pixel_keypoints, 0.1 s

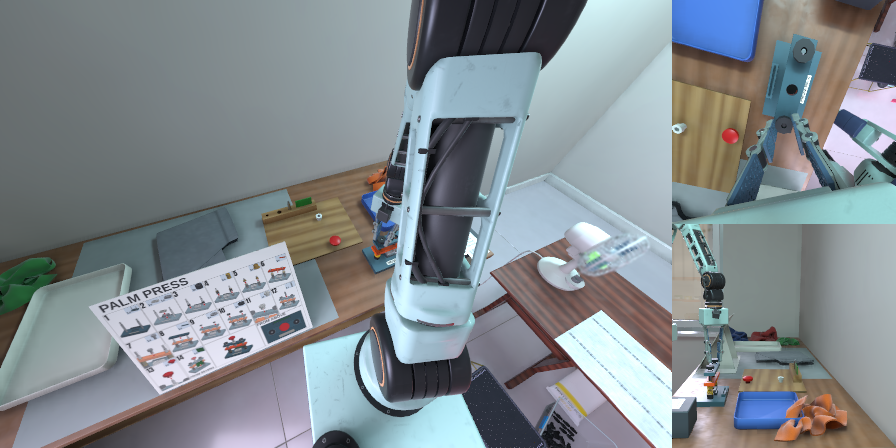R 150 42 725, -1 63 78, 79 48 -38, 28. Base. Camera 736, 0 -63 -78

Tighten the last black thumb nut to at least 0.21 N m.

R552481500543516494547521506
